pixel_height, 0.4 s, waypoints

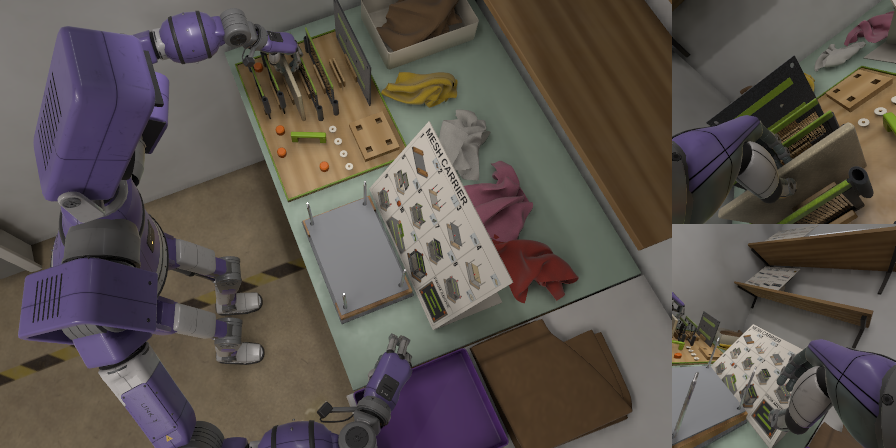R 50 1179 157, 10 84 54, 55 -50 67, 34, tips 15 23 124, 24 71 125, 6 71 125, -10 40 66. L -200 1287 948, 0 100 0, -93 0 -36, 15, tips 15 -32 124, 24 -61 125, 6 -62 125, -10 -40 66. Base. Camera 1414, -5 94 35, 100 5 0

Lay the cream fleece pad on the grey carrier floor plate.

R388350235500500500501t500499500i500500500m500500500r500500500 L286066129501500499491t500498500i500503500m500508500r500500501 B499500500
